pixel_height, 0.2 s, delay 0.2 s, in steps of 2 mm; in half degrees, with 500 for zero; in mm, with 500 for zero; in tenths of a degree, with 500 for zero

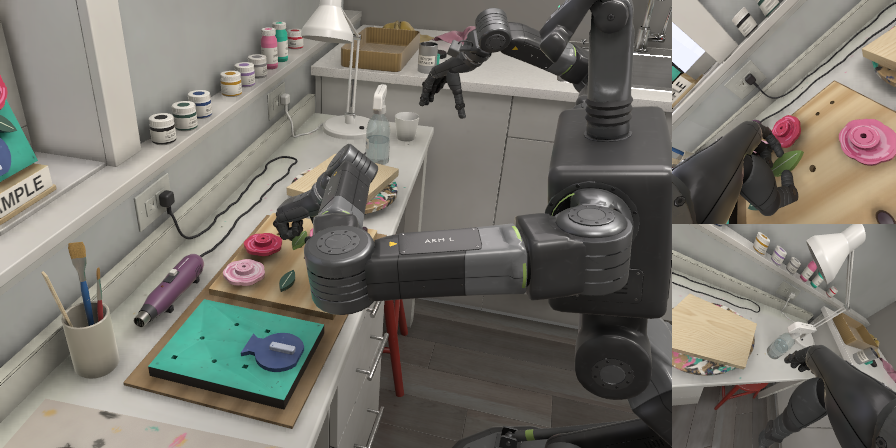R 256 516 1453, 0 100 -1, -66 0 75, 96, tips 15 -12 123, 21 106 124, 4 106 125, -13 107 122, -28 104 102. L -70 671 1082, -5 100 2, 94 5 -35, 11, tips 18 -28 107, 18 -64 108, 7 -45 63, -10 -41 57, -22 -42 51. Base. Camera 1500, 0 50 87, 100 -1 0

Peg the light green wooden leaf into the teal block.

R441106492 L267260420499522500489t500493496i501509496m500500500r499499499l500500500 B500500500
